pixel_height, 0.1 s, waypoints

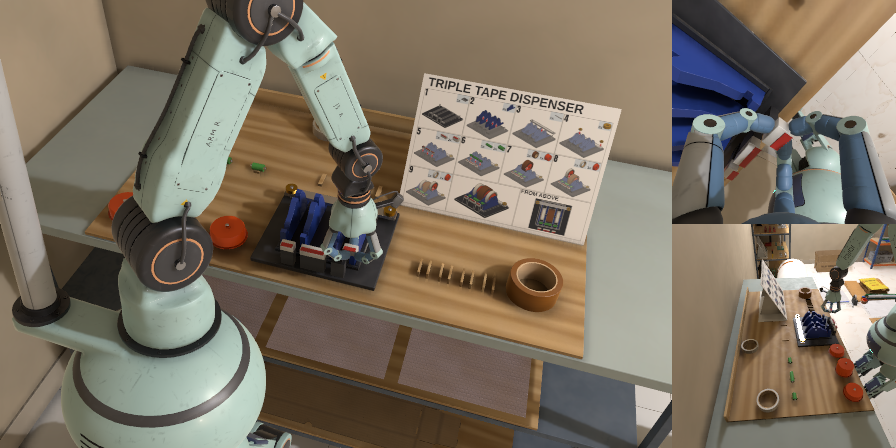R 64 941 895, 3 100 -1, -12 0 -99, 16, tips 0 -20 133, 12 8 132, -11 7 132. Base. Camera 1035, 2 69 72, 100 -3 0

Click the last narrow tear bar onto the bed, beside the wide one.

R340257078500498503486t500504498i498495498m501496499 B500500500
